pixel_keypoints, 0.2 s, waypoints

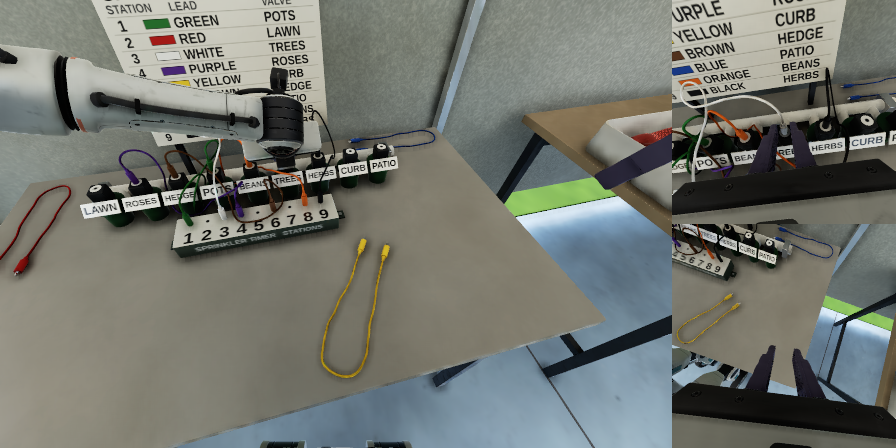R 368 -66 352, -15 37 92, 90 -33 28, 32. L -118 -156 615, -17 -9 98, 97 -18 15, 23. Base. Head 0 50. Camera 495, 0 -64 -76

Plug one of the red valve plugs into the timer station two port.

R895313500 L446377482456392486437396485 E501500
